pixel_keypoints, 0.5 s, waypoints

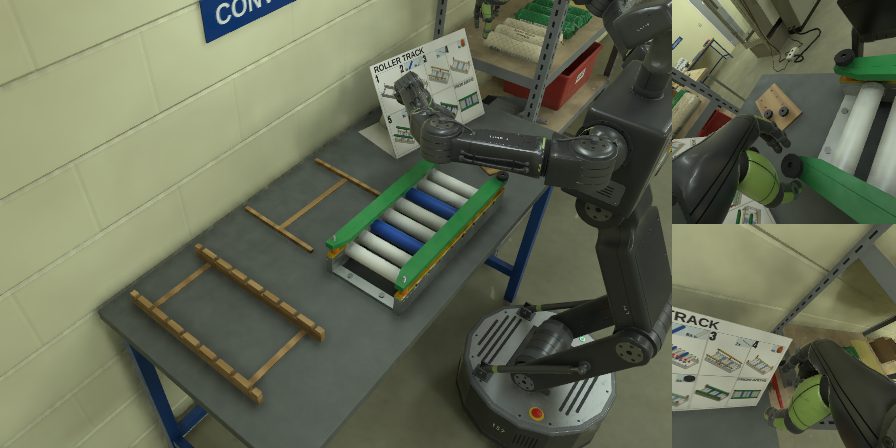R 439 -589 1759, 0 72 70, -19 -68 71, 34, tips 15 13 124, 15 81 126, 6 44 74, -10 40 66, -21 39 60. L 301 -239 1708, 0 72 70, -96 19 -20, 46, tips 15 -16 125, 24 -77 125, 6 -78 125, -10 -41 63, -22 -40 58. Base. Camera 1156, 0 -72 -70

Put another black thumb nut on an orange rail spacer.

R650151500646213502641203498t500500500i500500500m500500499r500500499l500500500 L631309516618366511631357518t500500500i500500500m500500500r500501503l501501502 B500500500
